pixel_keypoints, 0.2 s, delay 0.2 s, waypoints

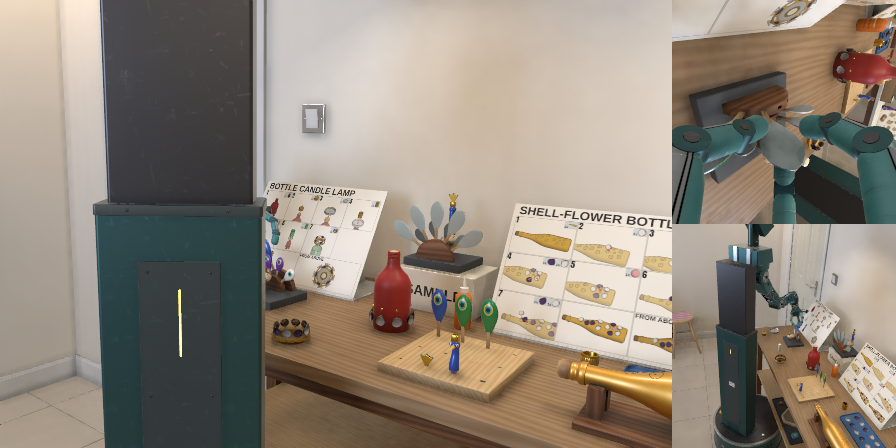R -180 56 1533, 56 72 -41, 12 -56 -82, 32, tips 0 -24 152, 20 12 152, -22 13 152. Base. Camera 424, 2 -99 -16

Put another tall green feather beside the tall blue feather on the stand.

R409477494432533493432519497t500500499i501501500m500500500 B501500500
